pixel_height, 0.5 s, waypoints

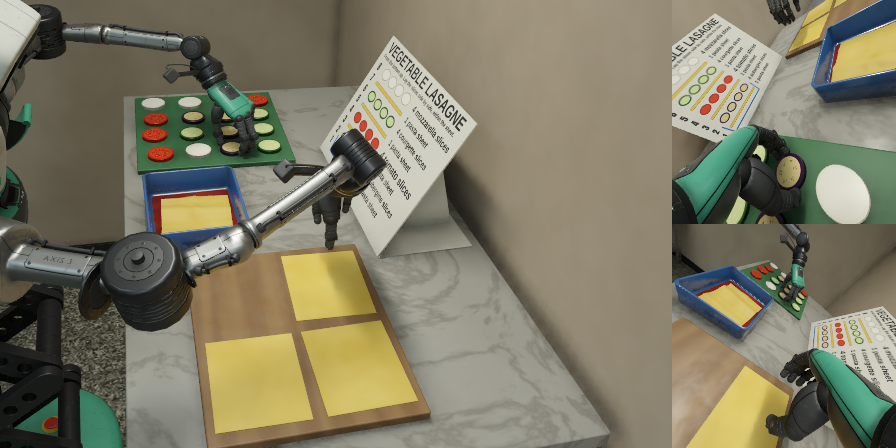R 24 663 931, 0 100 0, -22 0 98, 56, tips 15 11 124, 21 82 125, 4 82 125, -13 83 122, -28 84 109. L -184 744 1349, 0 100 0, -86 0 52, 48, tips 15 -14 124, 24 -78 125, 6 -77 125, -10 -40 64, -21 -39 57. Base. Camera 771, 4 57 82, 100 -6 0

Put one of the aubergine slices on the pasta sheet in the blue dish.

Rt500500500i500500500m500499500r500500500 L232138041500500500484t500492499i499505500m500506499r500500495l500500496 B500500500
